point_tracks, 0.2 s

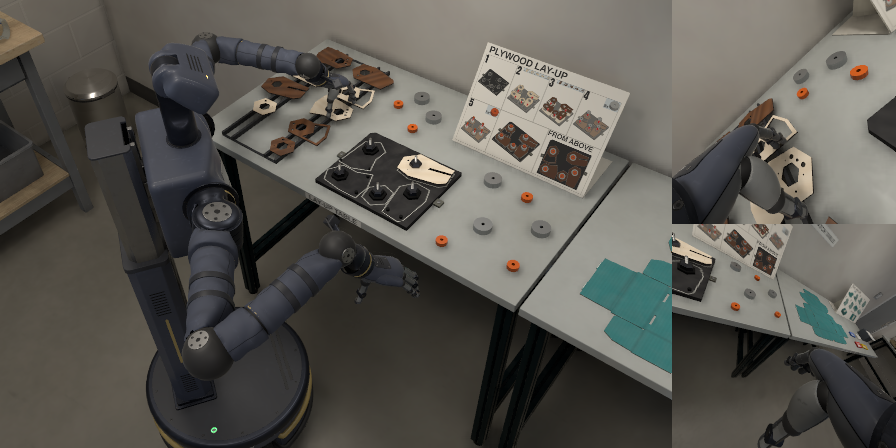R 106 148 1514, 4 69 72, 95 -25 18, 96, tips 15 -12 123, 21 106 124, 4 106 125, -13 107 122, -28 104 102. L 13 -367 2170, 5 69 73, -71 54 -46, 88, tips 15 4 125, 24 -99 126, 7 -99 126, -10 -41 66, -21 -39 60. Base. Camera 1351, -4 -69 -72
0: (383.9, 254.6, 1.428)
1: (358.3, 298.1, 1.503)
2: (408.2, 283.9, 1.525)
3: (0.015, -0.012, 0.123)
4: (0.021, 0.106, 0.124)
5: (0.004, 0.106, 0.125)
6: (-0.013, 0.107, 0.122)
7: (-0.028, 0.104, 0.102)
10: (337.5, 73.0, 2.083)
11: (327.0, 113.4, 2.145)
12: (351.3, 97.6, 2.195)
13: (0.015, 0.004, 0.125)
14: (0.024, -0.099, 0.126)
15: (0.007, -0.099, 0.126)
16: (-0.010, -0.041, 0.066)
17: (-0.021, -0.039, 0.060)
base: (0.000, 0.000, 0.000)

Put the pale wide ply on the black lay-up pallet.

0: (383.9, 254.5, 1.428)
1: (358.3, 298.1, 1.503)
2: (408.2, 283.9, 1.525)
10: (337.7, 77.2, 2.092)
11: (327.2, 117.3, 2.155)
12: (351.5, 101.4, 2.204)
17: (-0.021, -0.040, 0.060)
